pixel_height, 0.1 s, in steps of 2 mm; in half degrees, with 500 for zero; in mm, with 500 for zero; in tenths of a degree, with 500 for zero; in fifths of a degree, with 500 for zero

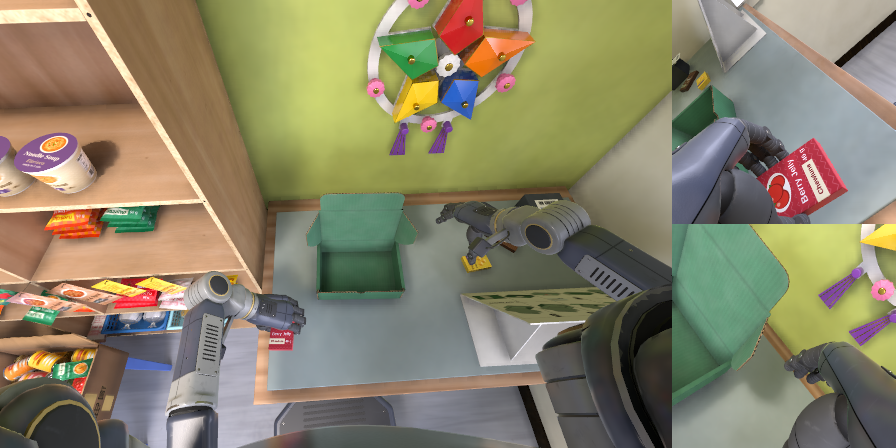R 276 594 341, 0 100 0, -40 0 92, 96, tips 15 -12 123, 21 105 124, 4 106 125, -13 107 121, -28 105 102. L -136 763 180, 0 100 0, -100 0 2, 52, tips 15 -15 124, 21 -82 125, 4 -82 125, -12 -82 121, -27 -78 109. Base. Head -6 57. Camera 1689, 0 84 54, 100 0 0

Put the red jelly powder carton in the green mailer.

R455238548t500500501i499501500m500500500r500500500l500500500 L281327463500497500485t500478496i500512499m500508499r500503500l500500500 B500500500
